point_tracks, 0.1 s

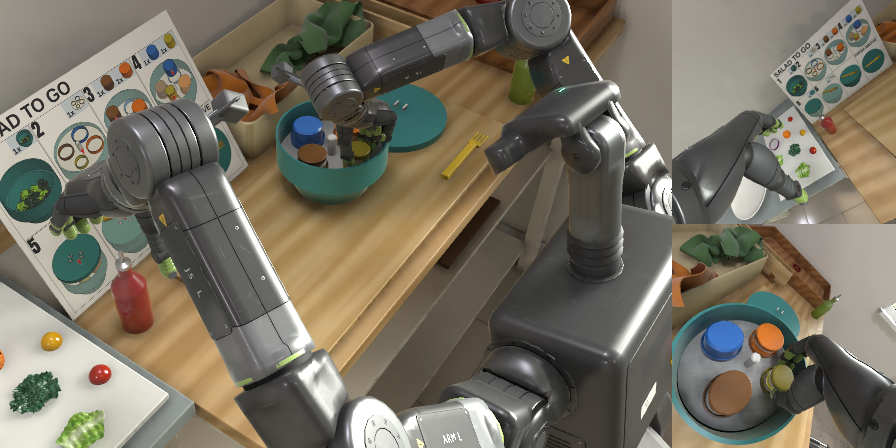R 36 -120 1319, -2 70 71, 55 -59 59, 32, tips 15 22 124, 23 69 126, 6 69 125, -10 42 56, -22 42 51. L -221 19 855, -2 70 71, 80 44 -41, 96, tips 15 12 123, 21 -106 124, 4 -106 125, -13 -107 122, -28 -104 102. Base. Camera 962, 2 -70 -71
0: (359.8, 89.8, 1.233)
1: (348.5, 158.5, 1.303)
2: (365.5, 141.4, 1.334)
3: (0.015, 0.022, 0.124)
4: (0.023, 0.069, 0.126)
5: (0.006, 0.069, 0.125)
6: (-0.010, 0.042, 0.056)
7: (-0.022, 0.042, 0.051)
10: (106.2, 155.2, 0.769)
11: (166.0, 266.3, 0.831)
12: (90.1, 217.2, 0.879)
13: (0.015, 0.012, 0.123)
14: (0.021, -0.106, 0.124)
15: (0.004, -0.106, 0.125)
16: (-0.013, -0.107, 0.122)
17: (-0.028, -0.104, 0.102)
base: (0.000, 0.000, 0.000)

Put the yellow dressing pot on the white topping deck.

0: (359.8, 91.4, 1.235)
1: (350.9, 157.4, 1.309)
2: (363.1, 145.1, 1.332)
3: (0.016, 0.036, 0.121)
4: (0.023, 0.062, 0.124)
5: (0.006, 0.062, 0.123)
6: (-0.010, 0.042, 0.057)
7: (-0.021, 0.041, 0.051)
10: (106.4, 155.1, 0.769)
11: (166.3, 266.2, 0.831)
12: (90.3, 217.1, 0.879)
